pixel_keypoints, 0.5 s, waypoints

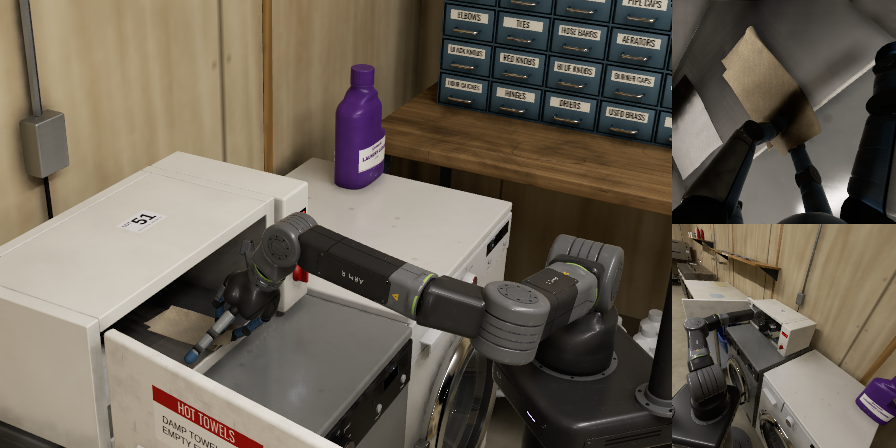R -193 185 1721, -49 64 59, 74 67 -11, 0, tips 0 -7 148, 112 0 131, 0 8 151, -112 0 132. Camera 1845, 2 -90 -44

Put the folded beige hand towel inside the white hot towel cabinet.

R435577484403639485411650484t500521487i488500508m500466478r513500509
